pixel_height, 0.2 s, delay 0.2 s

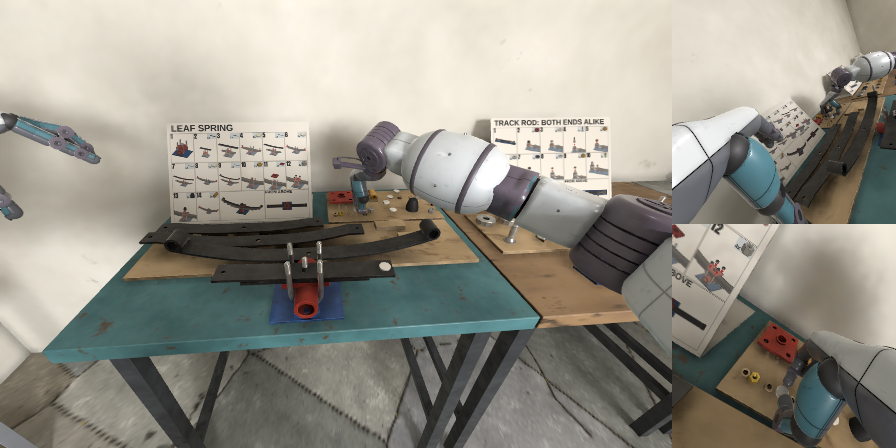R 70 373 708, 0 100 0, -8 0 100, 4, tips 24 40 134, 26 75 136, 9 54 82. L -506 172 434, 38 89 24, -52 42 -74, 119, tips 21 14 152, 30 -130 154, 6 -130 154. Base. Head -4 31. Camera 405, 0 52 86, 100 0 0

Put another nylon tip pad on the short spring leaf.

R358207037500500500496t500505498i501496498m500500501 L051180233 B500500500
